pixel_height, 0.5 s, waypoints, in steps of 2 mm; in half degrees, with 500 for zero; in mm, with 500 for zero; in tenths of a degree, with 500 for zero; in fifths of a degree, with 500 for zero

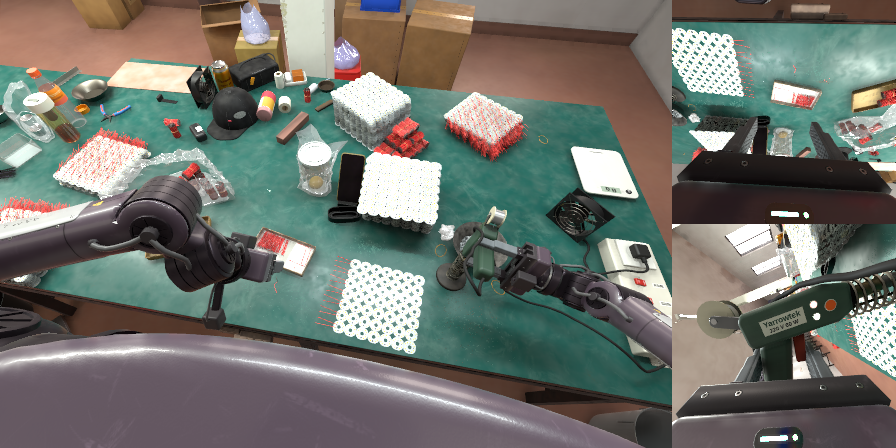R 310 594 296, -91 -1 42, -12 96 -24, 54. L -153 542 252, 10 91 41, -97 -1 24, 75. Base. Head 12 58. Camera 1566, 0 85 53, 100 0 0

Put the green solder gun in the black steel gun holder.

R476252483501500500540 L257260513 B500500500 E500500
